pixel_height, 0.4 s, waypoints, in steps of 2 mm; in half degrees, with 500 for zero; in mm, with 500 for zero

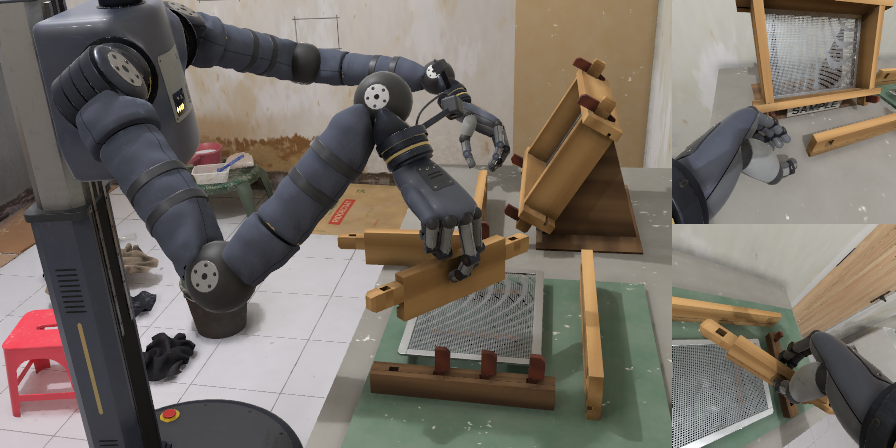R 112 448 851, -1 100 0, 59 0 -81, 11, tips 15 35 124, 23 61 125, 6 61 125, -10 42 56, -22 42 50. L 253 536 1452, -16 76 -63, -97 0 25, 24, tips 15 -28 124, 21 -67 125, 4 -67 125, -13 -67 122, -28 -69 109. Camera 1413, -3 41 91, 100 8 0

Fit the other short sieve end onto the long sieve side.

R445248483500471500489t501519493i499490496m500490496r500501500l501500500 L481161439500500500499t500500500i500500500m500500500r500500500l500500500
